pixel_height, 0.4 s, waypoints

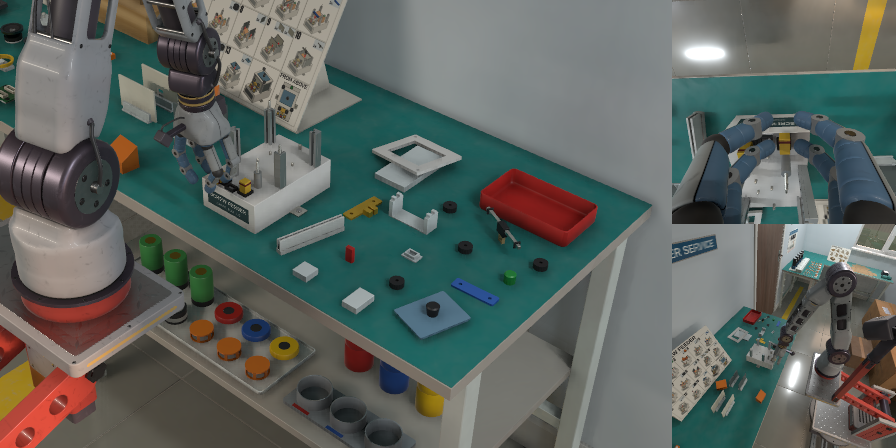R -194 1011 1499, 7 99 8, -75 0 66, 22, tips 18 -19 147, 18 19 147, -18 19 147, -18 -19 147. Base. Camera 1100, 1 59 80, 100 -2 0

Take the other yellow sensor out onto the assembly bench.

R208179079500500500501t500500500i500500500m500500500r500501500 B500500500
